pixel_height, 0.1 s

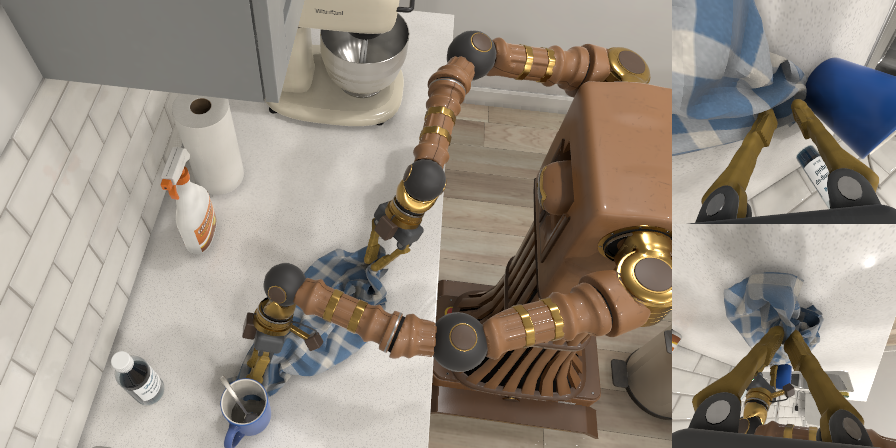R 81 1037 536, -37 88 -30, 63 0 -78, 3. L -144 1093 339, -30 85 -43, 7 -43 -90, 21. Camera 1118, 0 86 51, 100 0 0

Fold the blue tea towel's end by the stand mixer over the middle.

R373260079500500500503 L255365018499501499493
